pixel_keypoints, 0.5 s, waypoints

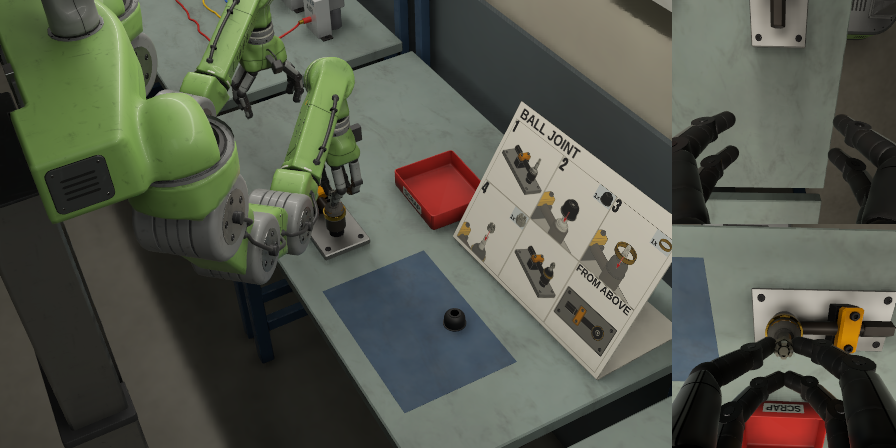R 8 -65 1780, 8 74 67, -47 -56 68, 11, tips 19 -13 145, 18 14 146, -18 5 145, -18 -5 145. L -138 -256 1914, 8 74 66, -90 34 -27, 90, tips 18 53 146, 18 -53 146, -18 -53 146, -18 53 146. Base. Camera 1260, -8 -74 -67

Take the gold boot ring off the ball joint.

R496371501505448505497442498t500515493i500477489m500478488r500522488 L425240500408328500458302500i500500500m500500500r500500500 B500500500
